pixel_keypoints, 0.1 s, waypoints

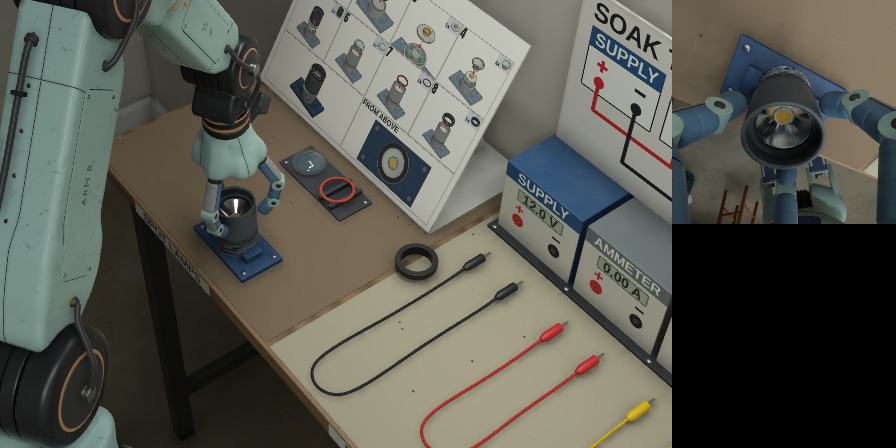R -137 -23 1504, 0 68 74, 57 61 -56, 64, tips 0 -40 147, 34 19 146, -34 21 147. Base. Camera 1169, 0 -68 -73

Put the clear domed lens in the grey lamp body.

R392374499381443500415501498t500500500i500500500m500500500 B500500500
